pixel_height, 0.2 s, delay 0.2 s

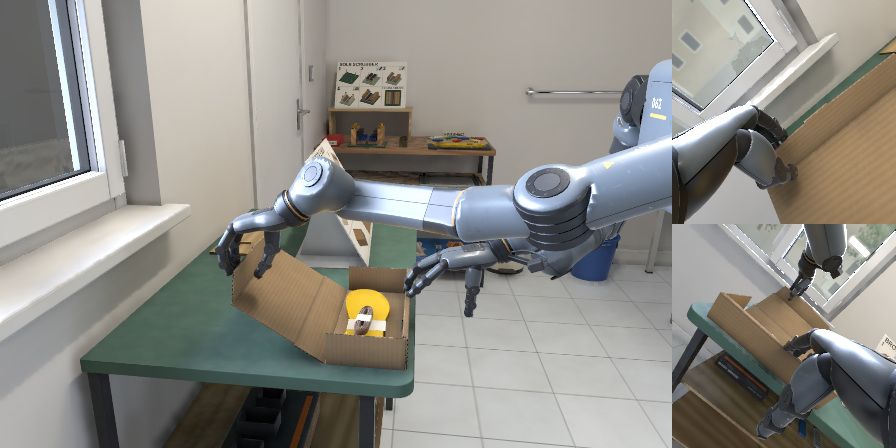R 200 442 936, -36 93 4, -93 -36 3, 96, tips 17 -13 122, 29 110 122, 6 114 122, -18 109 120. L -161 350 887, -24 97 4, 94 24 -22, 27, tips 17 -25 124, 25 -69 125, 6 -69 124, -14 -67 121. Base. Camera 489, 0 29 96, 100 1 0

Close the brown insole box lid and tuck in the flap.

R439306033500500493497t500500500i499494502m500485504r500498500 L246277116500500500488t500494500i500507500m500508500r501510500 B500500500
